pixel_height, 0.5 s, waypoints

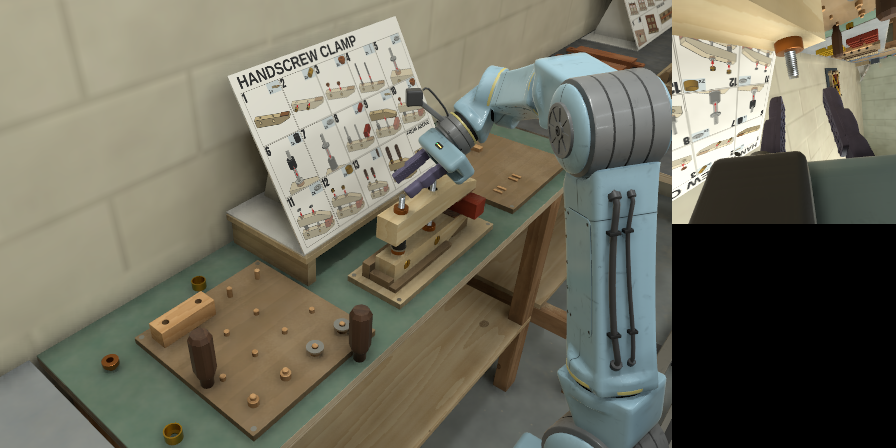R 105 477 818, -78 57 -27, 32 -1 -95, 35. Base. Camera 665, 0 57 82, 100 0 0

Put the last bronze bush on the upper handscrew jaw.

R402163210500500500500 B500500500
